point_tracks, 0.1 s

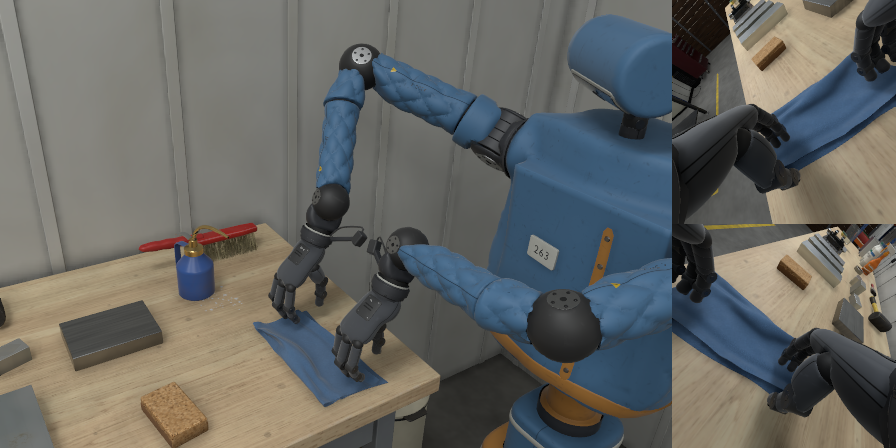R -60 166 1217, 12 82 55, -80 41 -43, 45, tips 17 16 124, 26 77 125, 6 78 124, -15 78 121. L 48 235 1087, 12 82 56, 80 -42 44, 44, tips 17 -17 123, 26 -77 125, 6 -78 125, -15 -78 121. Camera 742, 3 -89 -45
0: (295.5, 258.7, 1.150)
1: (318.3, 298.8, 1.231)
2: (291.5, 314.1, 1.203)
3: (0.017, 0.016, 0.124)
4: (0.026, 0.077, 0.125)
5: (0.006, 0.078, 0.124)
6: (-0.015, 0.078, 0.121)
10: (355.3, 305.2, 1.019)
11: (375.7, 346.1, 1.101)
12: (347.6, 364.5, 1.073)
13: (0.017, -0.017, 0.123)
14: (0.026, -0.077, 0.125)
15: (0.006, -0.078, 0.125)
16: (-0.015, -0.078, 0.121)

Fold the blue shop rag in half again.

0: (295.0, 263.6, 1.155)
1: (317.9, 303.1, 1.236)
2: (291.1, 318.5, 1.208)
3: (0.017, 0.017, 0.124)
4: (0.026, 0.078, 0.125)
10: (354.9, 311.0, 1.024)
11: (375.6, 351.3, 1.105)
12: (347.5, 369.9, 1.077)
13: (0.017, -0.016, 0.123)
14: (0.026, -0.078, 0.125)
15: (0.006, -0.077, 0.125)
